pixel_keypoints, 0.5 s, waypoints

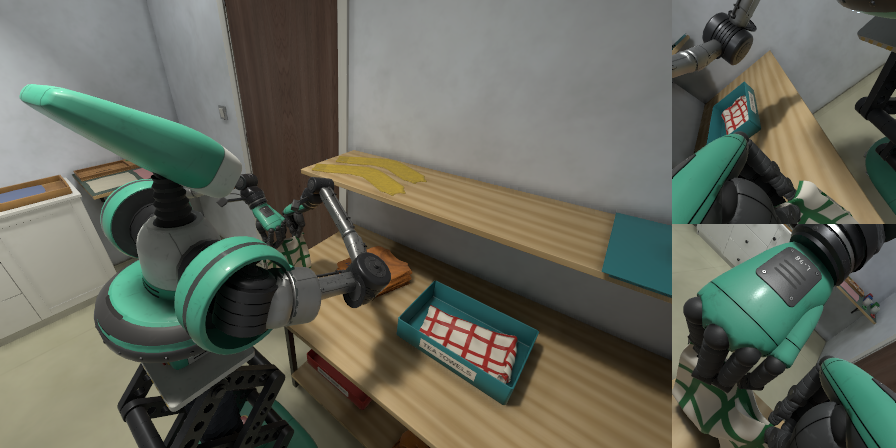R -141 31 1042, 0 85 52, -85 -27 45, 0, tips 18 32 124, 21 48 125, 3 45 125, -12 47 121, -28 48 109. L -209 75 977, 2 87 49, -76 -30 57, 0, tips 14 -32 124, 20 -46 124, 2 -46 125, -12 -47 122, -28 -49 109. Base. Camera 786, -1 -86 -51

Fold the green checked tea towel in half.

R476487453480535455475533456t500528488i498485493m503492495l500500500 L450508448452556452456560452t504472489i499514493m502507496r500501500l500500500
